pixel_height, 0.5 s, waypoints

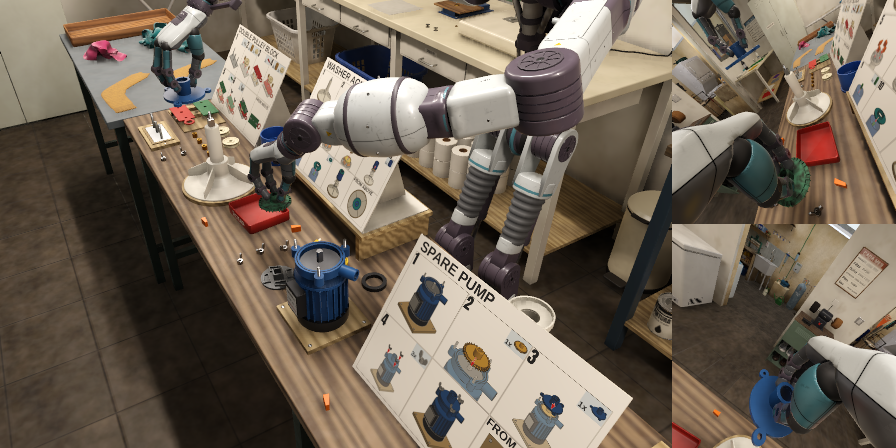R -381 522 1307, -5 100 -4, -80 -7 -59, 23, tips 22 37 153, 34 80 155, 8 80 154. L -161 721 1114, -5 100 4, 83 6 -56, 11, tips 21 -39 153, 33 -69 155, 8 -72 154. Base. Camera 879, -1 59 81, 100 2 0

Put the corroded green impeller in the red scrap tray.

R182079360500500500485t502527491i497483494m500488495 L258188088500500501489t502482495i498508497m500508496 B500500500
